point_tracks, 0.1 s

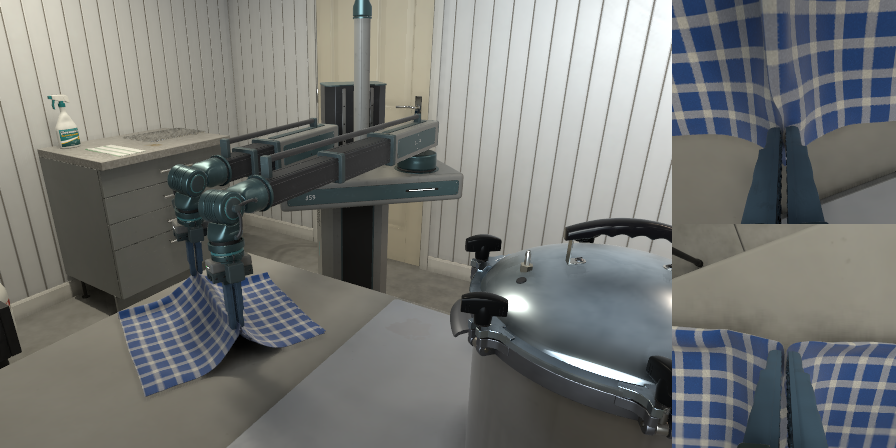R -347 113 1180, -5 89 46, 85 -20 48, 4. L -200 197 957, 6 96 27, 84 -19 51, 3. Camera 597, -1 -94 -35
0: (191.0, 225.8, 1.125)
1: (190.3, 269.8, 1.174)
2: (200.0, 267.4, 1.186)
10: (228.2, 264.8, 0.925)
11: (241.0, 319.0, 0.963)
12: (229.9, 322.5, 0.951)

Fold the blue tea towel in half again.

0: (189.6, 214.6, 1.116)
1: (188.6, 259.6, 1.164)
2: (199.2, 257.1, 1.177)
10: (226.7, 251.8, 0.915)
11: (238.8, 307.3, 0.952)
12: (229.3, 310.1, 0.942)
